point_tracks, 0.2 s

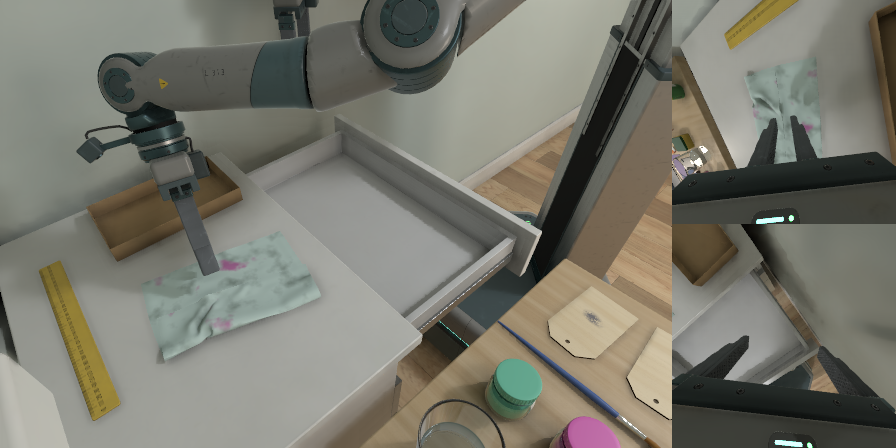R -73 -317 850, 4 72 69, 11 -69 71, 128. L -192 56 614, 22 90 36, -41 -25 88, 25. Camera 1268, -4 -72 -69
0: (293.2, 5.7, 0.767)
1: (293.4, 85.3, 0.797)
2: (305.4, 54.4, 0.902)
10: (177.1, 184.6, 0.571)
11: (204.3, 255.5, 0.634)
12: (208.4, 265.5, 0.594)

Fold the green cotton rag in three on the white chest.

0: (293.4, 5.7, 0.766)
1: (293.5, 85.3, 0.797)
2: (305.5, 54.5, 0.902)
10: (177.4, 170.4, 0.563)
11: (202.2, 235.8, 0.644)
12: (208.1, 249.8, 0.606)
